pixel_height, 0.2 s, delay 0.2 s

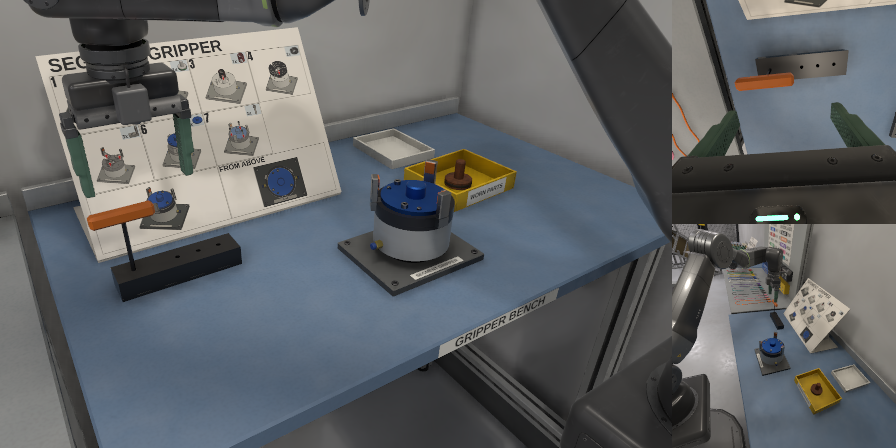R -231 283 588, 0 100 0, 85 0 53, 104. Base. Camera 459, 1 51 86, 100 -1 0

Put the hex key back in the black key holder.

R145171181500500500500 B500500500
